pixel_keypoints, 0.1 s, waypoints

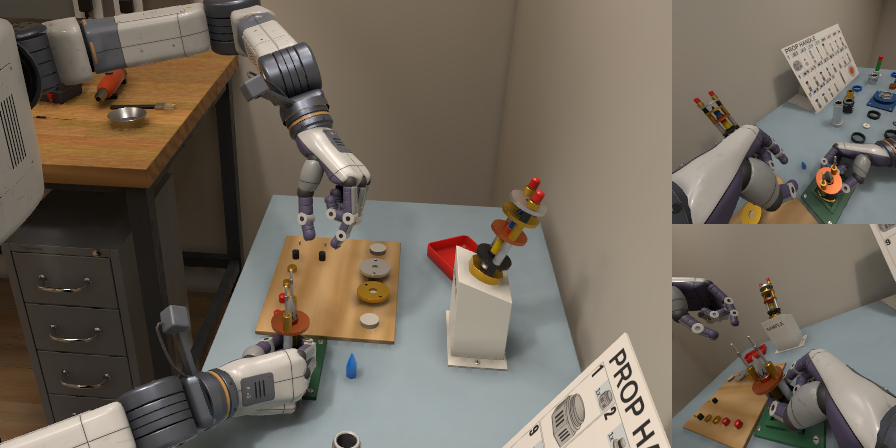R -60 160 949, 15 -15 98, 99 -4 -16, 7, tips 22 31 124, 17 63 125, 6 43 72, -10 40 64, -21 39 58. L -16 14 938, -18 97 17, -85 -24 47, 14, tips 15 -26 124, 15 -67 125, 6 -43 74, -10 -40 66, -21 -39 59. Base. Camera 1475, 1 -87 -50

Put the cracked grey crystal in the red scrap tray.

R432738507443692507466691506t493499500i498500500m501500499r500500500l500500499 L492391480455523466480535464t500501501i500498501m500500501r500500499l500500500 B500500500
